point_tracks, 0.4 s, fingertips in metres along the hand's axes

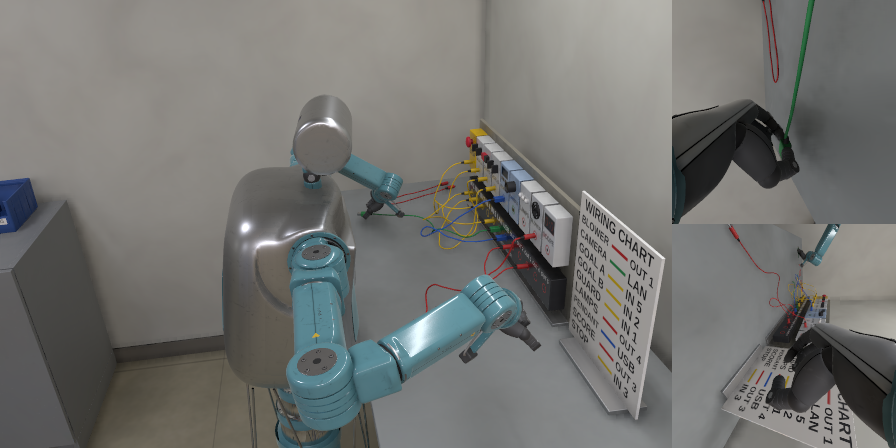R 353 201 1101, 73 58 36, -9 -43 90, 15, tips 17 26 106, 17 68 108, 6 43 74. L 99 -30 2088, -57 63 53, -29 45 -85, 5, tips 18 -32 106, 19 -60 108, 7 -45 63. Base. Camera 921, -9 -89 -44
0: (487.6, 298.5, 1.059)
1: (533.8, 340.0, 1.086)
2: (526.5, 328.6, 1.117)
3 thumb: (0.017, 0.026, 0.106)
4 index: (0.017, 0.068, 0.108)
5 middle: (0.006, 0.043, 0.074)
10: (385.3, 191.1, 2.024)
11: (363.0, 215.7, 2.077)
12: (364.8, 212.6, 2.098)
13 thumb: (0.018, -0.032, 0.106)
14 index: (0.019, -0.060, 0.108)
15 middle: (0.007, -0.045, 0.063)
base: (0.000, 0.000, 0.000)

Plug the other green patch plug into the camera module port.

0: (487.5, 298.5, 1.059)
1: (533.8, 340.1, 1.086)
2: (526.5, 328.6, 1.117)
5 middle: (0.006, 0.043, 0.073)
10: (384.2, 179.2, 1.979)
11: (362.5, 202.3, 2.047)
12: (365.1, 199.9, 2.063)
13 thumb: (0.019, -0.042, 0.101)
14 index: (0.020, -0.049, 0.102)
